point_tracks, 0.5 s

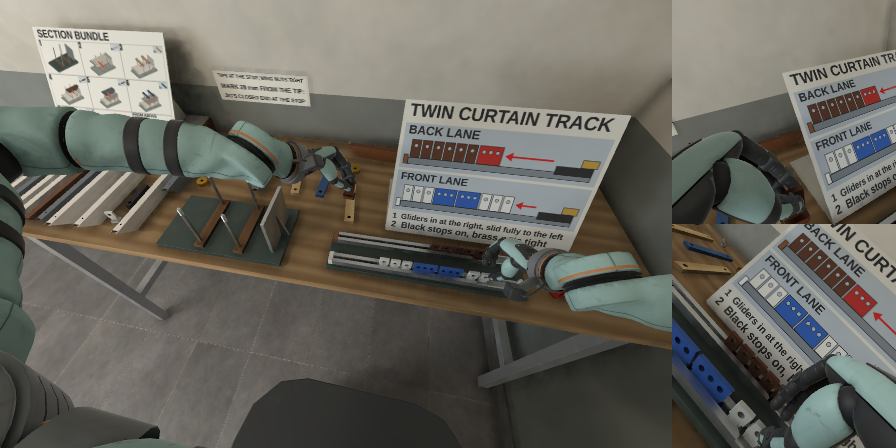R 308 89 528, -7 55 83, 6 -83 56, 17, tips 12 24 105, 17 54 105, 3 54 105. L 25 -76 508, 62 56 55, -25 80 -54, 0, tips 12 -33 104, 17 -46 105, 3 -45 105. Base. Head 12 46. Camera 546, -2 -62 -78
0: (531.1, 237.0, 0.428)
1: (492.6, 276.6, 0.518)
2: (487.7, 259.5, 0.538)
3: (0.012, 0.024, 0.105)
4: (0.017, 0.054, 0.105)
5: (0.003, 0.054, 0.105)
10: (305.2, 136.8, 0.442)
11: (346.8, 187.0, 0.503)
12: (349.2, 179.5, 0.514)
13: (0.012, -0.033, 0.104)
14: (0.017, -0.046, 0.105)
15: (0.003, -0.045, 0.105)
base: (0.000, 0.000, 0.000)
head: (0.201, 0.801)

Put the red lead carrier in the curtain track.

0: (560.7, 231.3, 0.411)
1: (516.2, 274.3, 0.499)
2: (509.1, 256.4, 0.520)
3: (0.013, 0.023, 0.105)
10: (371.9, 156.0, 0.448)
11: (405.2, 204.4, 0.506)
12: (406.0, 196.7, 0.518)
13: (0.012, -0.042, 0.101)
14: (0.017, -0.041, 0.103)
15: (0.004, -0.042, 0.103)
head: (0.204, 0.799)
